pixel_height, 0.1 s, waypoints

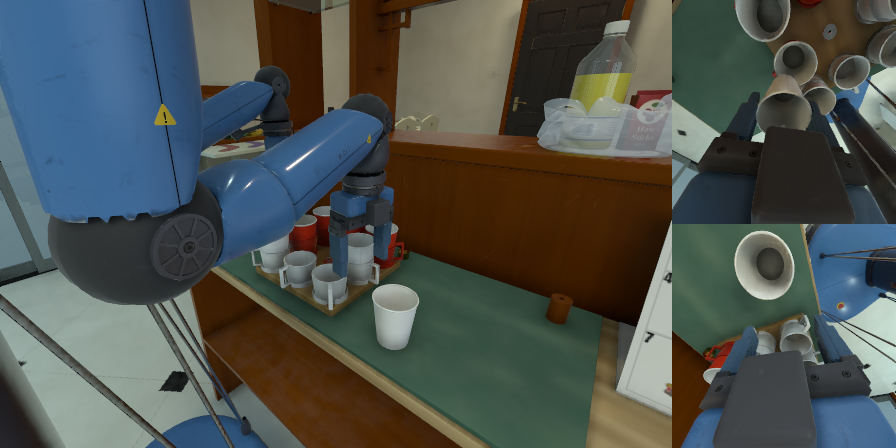R 39 254 455, 0 100 1, -80 0 -60, 82. L -129 195 704, 2 100 2, 6 2 -100, 66. Base. Camera 393, -1 38 92, 100 2 0

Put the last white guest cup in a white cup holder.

R390270139500444500507 L294199198498502503499 B500500500
